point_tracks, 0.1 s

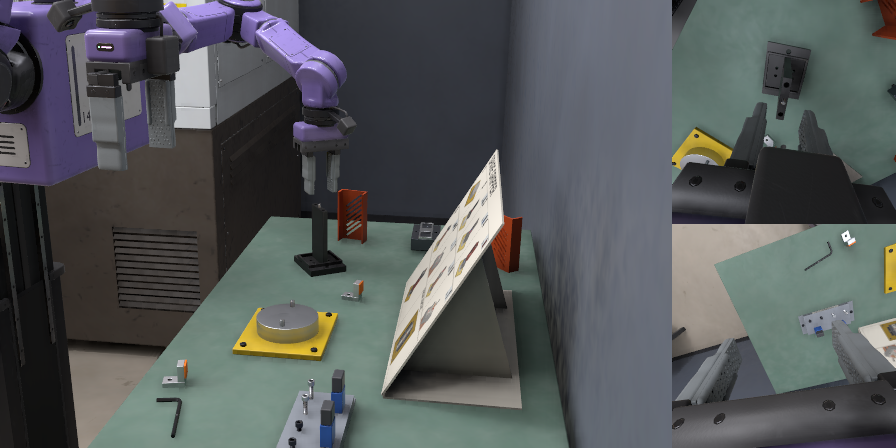R -207 -81 872, 0 95 31, 28 -30 91, 94. L -29 -73 1593, -1 95 31, 92 -11 37, 36. Base. Camera 593, 0 -95 -31
0: (128.8, 28.6, 0.835)
1: (108.8, 158.0, 0.820)
2: (163.1, 134.7, 0.924)
10: (320.0, 122.9, 1.556)
11: (333.3, 183.5, 1.603)
12: (306.2, 186.3, 1.582)
base: (0.000, 0.000, 0.000)

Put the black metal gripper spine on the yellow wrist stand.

0: (128.5, 28.2, 0.835)
1: (108.5, 157.6, 0.821)
2: (162.8, 134.4, 0.925)
10: (319.7, 125.1, 1.557)
11: (333.1, 185.6, 1.605)
12: (306.0, 188.4, 1.584)
